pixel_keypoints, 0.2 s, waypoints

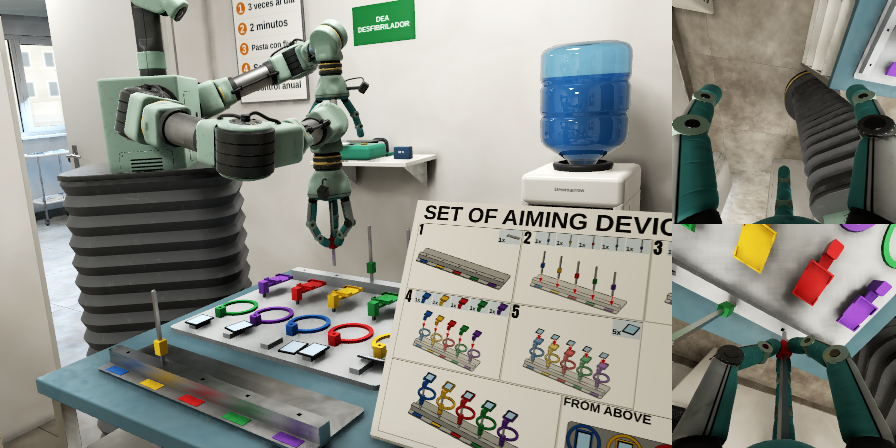R -7 33 1246, 6 98 21, -80 -8 60, 12, tips 0 -13 145, 13 7 146, -13 7 145. L -4 -228 1520, 6 98 21, 6 21 -98, 142, tips 0 82 147, 71 -41 147, -71 -41 147. Base. Camera 407, -6 -98 -21

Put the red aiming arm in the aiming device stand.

R471438422480529426472528422t500505498i489496494m509495495 L494295500499370500496364500 B501500500
